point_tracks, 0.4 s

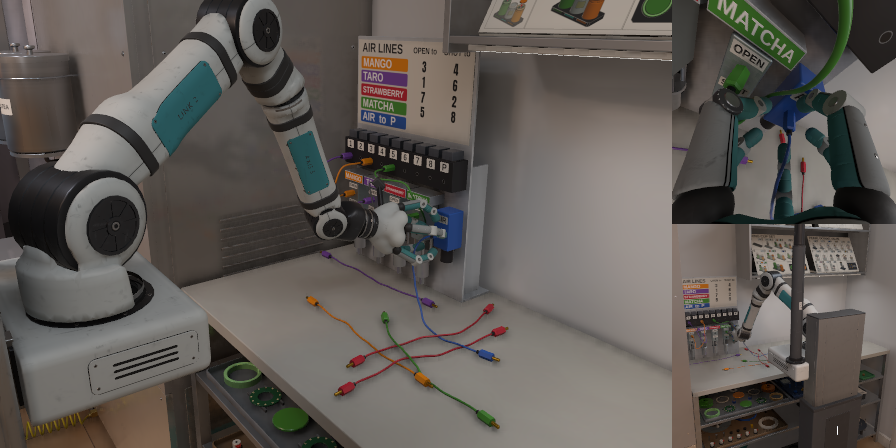R 196 23 1276, 85 15 50, 36 53 -77, 56, tips 0 -36 146, 35 -11 147, 21 29 147, -21 30 146, -34 -11 146. Base. Camera 594, 0 -95 -32
0: (381.3, 225.9, 1.216)
1: (419.2, 224.4, 1.306)
2: (436.4, 244.1, 1.247)
3: (0.000, -0.036, 0.146)
4: (0.035, -0.011, 0.147)
5: (0.021, 0.029, 0.147)
6: (-0.021, 0.030, 0.146)
7: (-0.034, -0.011, 0.146)
base: (0.000, 0.000, 0.000)

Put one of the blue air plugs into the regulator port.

0: (370.5, 224.0, 1.203)
1: (409.5, 222.6, 1.292)
2: (426.6, 242.6, 1.233)
3: (0.000, -0.037, 0.146)
5: (0.022, 0.030, 0.148)
7: (-0.035, -0.011, 0.146)
